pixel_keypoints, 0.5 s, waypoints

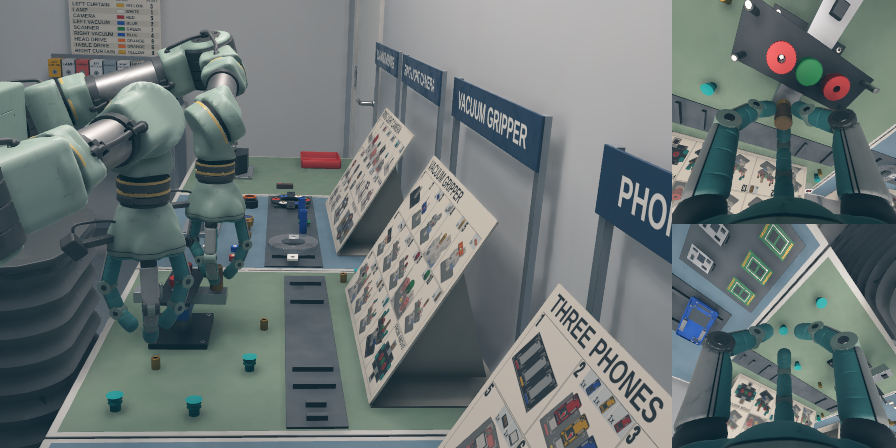R -222 117 889, -4 96 29, -29 -29 91, 29, tips 0 -23 146, 20 11 146, -19 12 147. L -189 75 1181, -4 96 29, -85 -18 49, 22, tips 0 18 146, 16 -10 147, -17 -10 147. Base. Camera 523, 4 -96 -28

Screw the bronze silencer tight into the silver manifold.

R310502500315659498312632502t500501500i500500500m501500500 L381459499368573479393564519t500501500i500500500m499500500 B500500500
